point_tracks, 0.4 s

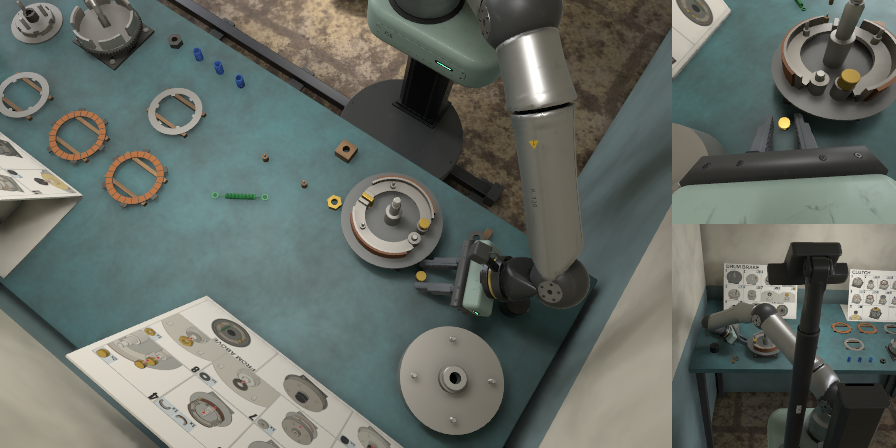R 153 88 862, -72 4 70, 27 -91 32, 30. Camera 863, 0 -33 -94
0: (489.6, 277.2, 0.778)
1: (421.3, 288.4, 0.854)
2: (427.4, 261.1, 0.870)

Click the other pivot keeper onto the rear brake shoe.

0: (487.3, 276.5, 0.779)
1: (419.2, 287.8, 0.854)
2: (425.3, 260.5, 0.871)
